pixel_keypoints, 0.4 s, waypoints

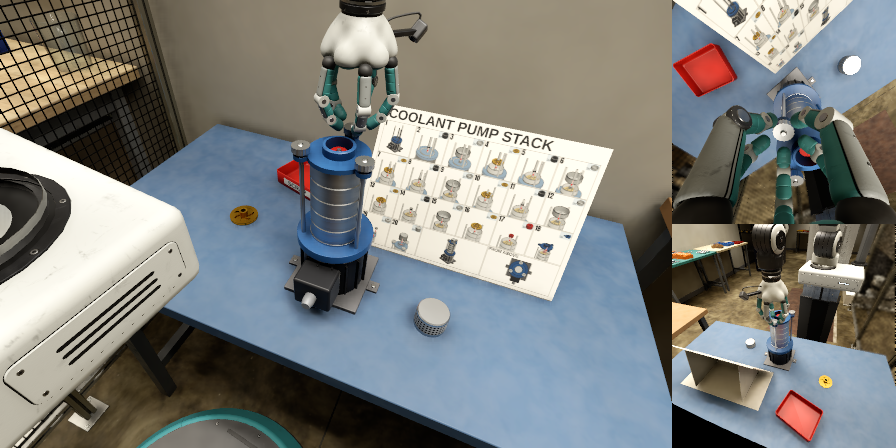R 28 -167 569, -4 73 68, -46 59 -66, 37, tips 0 -26 147, 25 -8 146, 16 21 146, -16 21 147, -25 -8 146. Base. Camera 584, 3 -73 -68

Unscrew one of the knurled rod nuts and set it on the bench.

R522234517522344509510362521t500505500i496501500m497496500r503496500l504501500 B500500500
